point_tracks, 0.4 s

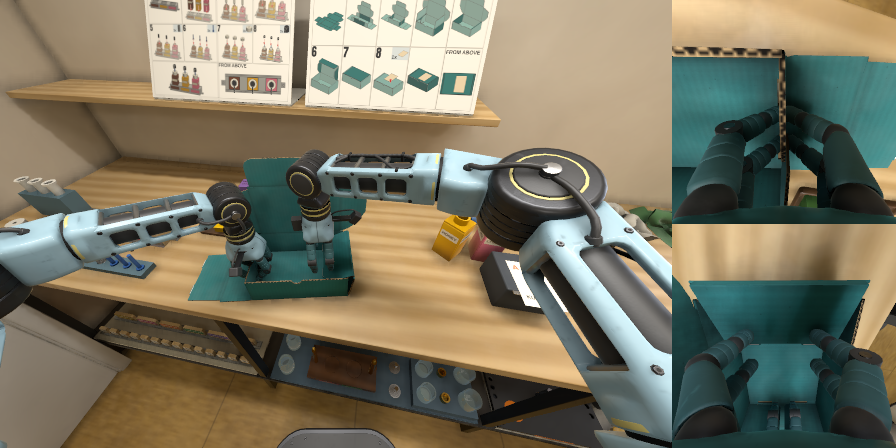R -33 74 543, 5 73 68, 6 68 -73, 57, tips 19 -39 132, 19 34 131, -19 38 131, -19 -38 131. L -204 122 577, 0 73 69, -100 4 -4, 0, tips 19 5 129, 19 -7 129, -19 -3 130, -19 8 130. Base. Head 0 43. Camera 499, 0 -73 -68
0: (316.1, 216.3, 0.461)
1: (321.2, 241.6, 0.571)
2: (321.6, 266.5, 0.515)
3: (0.019, -0.039, 0.132)
4: (0.019, 0.034, 0.131)
5: (-0.019, 0.038, 0.131)
6: (-0.019, -0.038, 0.131)
10: (242.6, 239.0, 0.495)
11: (251.9, 270.7, 0.577)
12: (259.8, 270.3, 0.578)
13: (0.019, 0.005, 0.129)
14: (0.019, -0.007, 0.129)
15: (-0.019, -0.003, 0.130)
16: (-0.019, 0.008, 0.130)
base: (0.000, 0.000, 0.000)
head: (-0.002, 0.750)

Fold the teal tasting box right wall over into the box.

0: (316.0, 217.7, 0.467)
1: (320.9, 242.2, 0.578)
2: (321.3, 268.0, 0.519)
3: (0.018, -0.038, 0.132)
4: (0.019, 0.040, 0.131)
5: (-0.019, 0.039, 0.131)
6: (-0.019, -0.039, 0.131)
10: (244.4, 243.4, 0.506)
11: (253.2, 274.0, 0.588)
12: (261.0, 273.6, 0.588)
13: (0.019, -0.024, 0.108)
14: (0.019, 0.034, 0.093)
15: (-0.019, 0.035, 0.094)
16: (-0.019, -0.032, 0.094)
